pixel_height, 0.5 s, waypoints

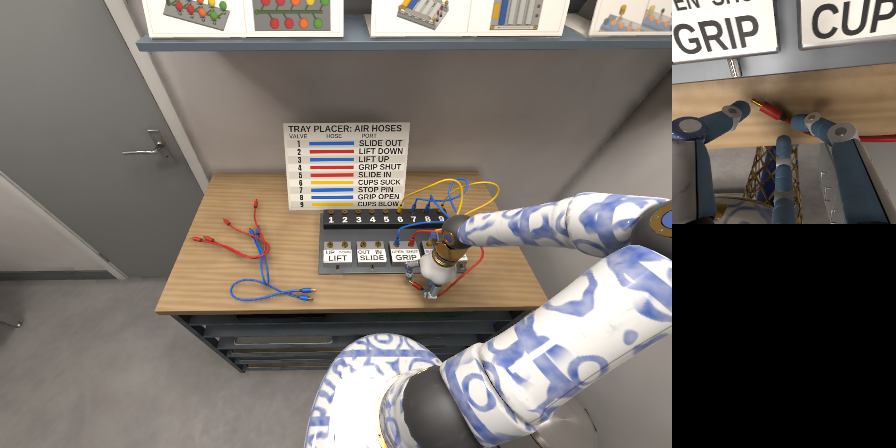R 254 699 359, -3 100 2, 82 4 -57, 40, tips 0 -49 147, 15 9 147, -15 8 146. Base. Head 0 50. Camera 735, 0 77 64, 100 0 0

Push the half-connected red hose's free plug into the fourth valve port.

R425286028500506500500t500500500i500500500m500500500 B500500500
